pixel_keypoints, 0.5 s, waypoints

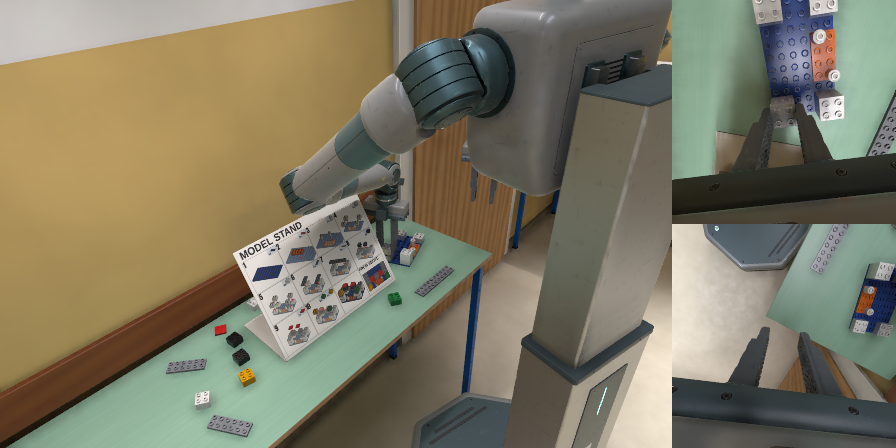R 432 -78 1302, 8 85 52, -89 -17 41, 39. L 164 72 1402, 8 85 52, 90 17 -41, 30. Base. Camera 853, -8 -85 -52

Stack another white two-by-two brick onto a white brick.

R648403500653461501636457499 L548485501553533505547532496 B500500500
